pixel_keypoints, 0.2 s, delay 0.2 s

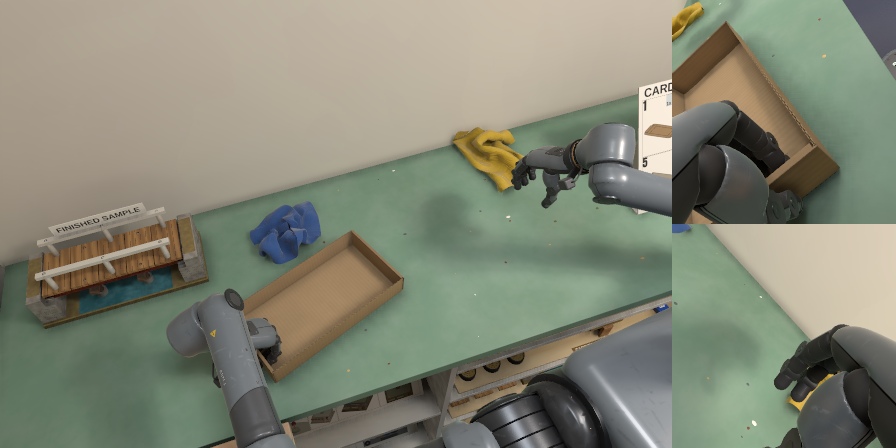R 415 -68 1127, 6 63 77, -54 -63 56, 52, tips 17 12 123, 27 81 124, 6 81 125, -16 81 121. L -147 277 1085, -1 67 74, -83 41 -38, 0, tips 17 -38 122, 24 -55 123, 6 -54 122, -13 -53 121. Camera 1027, -7 -63 -77

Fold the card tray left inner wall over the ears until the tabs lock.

R709387500709467498682435502t500500500i500500500m500500500r500500500 L396676486400725488406719486t505469484i499518492m500506497r501505498
